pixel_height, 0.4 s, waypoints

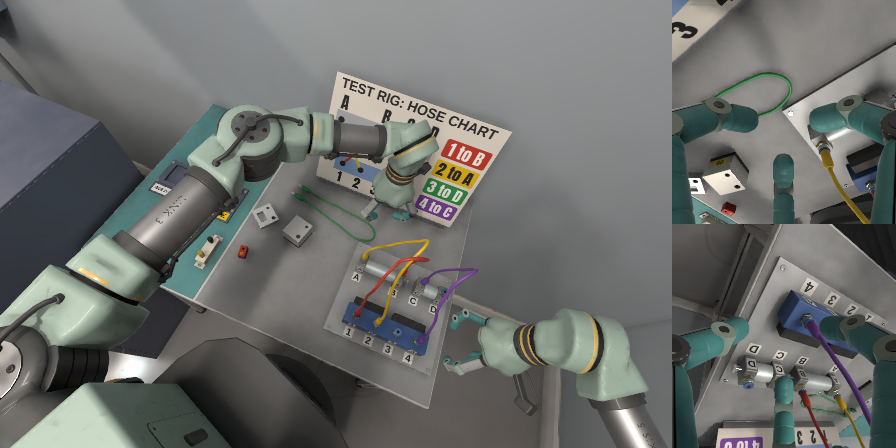R 308 631 67, -27 96 8, -88 -28 38, 65, tips 0 -40 146, 35 20 147, -35 20 146. L 175 639 378, 1 100 -1, 90 -1 -44, 44, tips 0 30 132, 26 -15 132, -26 -15 132. Base. Camera 765, 8 88 47, 100 -9 0

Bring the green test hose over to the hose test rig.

R459346134500500500501t500500500i500500500m500500500 L380212098502510501501t500501500i500500500m500500500 B500500500
